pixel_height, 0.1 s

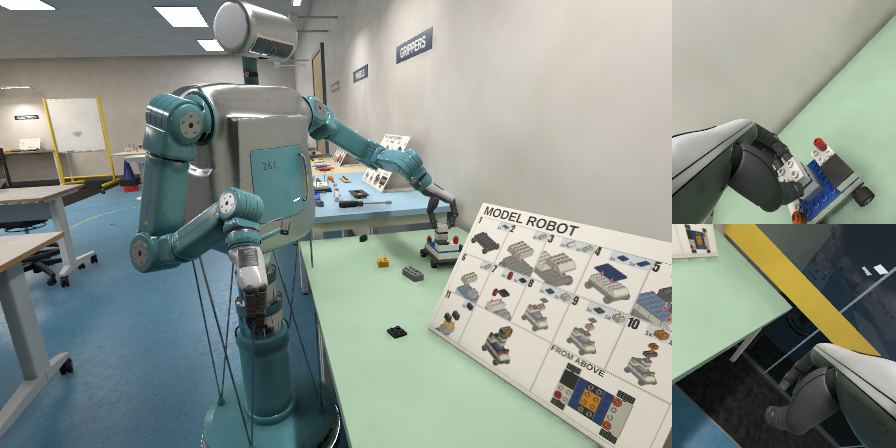R -158 356 639, 0 100 0, 22 0 -98, 15, tips 15 26 124, 15 68 125, 7 44 74. L 317 336 1156, 0 100 -1, -100 0 -9, 25, tips 16 -26 124, 24 -66 125, 5 -66 124. Base. Camera 458, -1 27 96, 100 4 0

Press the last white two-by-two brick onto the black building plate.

R259319102500500500499t500500500i500500500m500500500 L440226114500500501485t505460482i498521492m500519491
